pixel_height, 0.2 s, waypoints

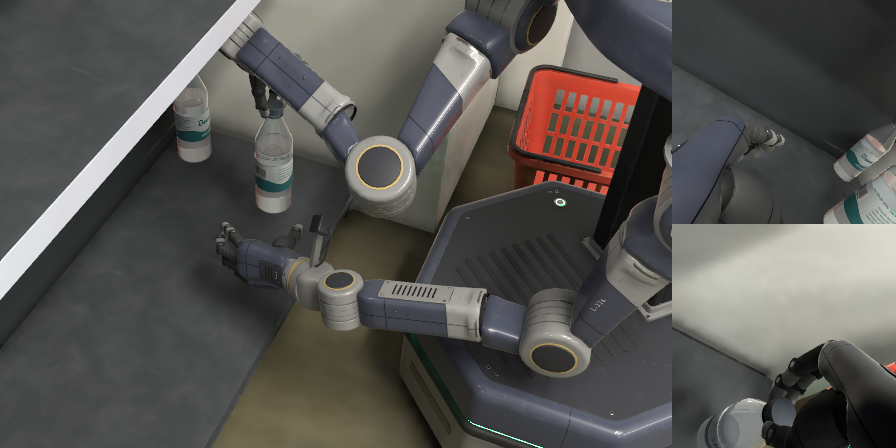R -68 964 1250, 0 100 0, 50 -1 87, 21, tips 16 26 125, 24 60 125, 5 64 125, -10 43 56, -22 42 51. L -79 1083 1072, -6 35 94, 100 0 7, 96, tips 15 12 123, 21 -104 125, 4 -106 125, -12 -107 121, -28 -104 102. Camera 1224, 3 70 71, 100 -4 0

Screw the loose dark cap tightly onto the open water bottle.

R278084263500500500485t500523493i498489496m500489495r500500500l501499500 L260229142500500500500t500500500i500499499m500500500r500500500l500499500
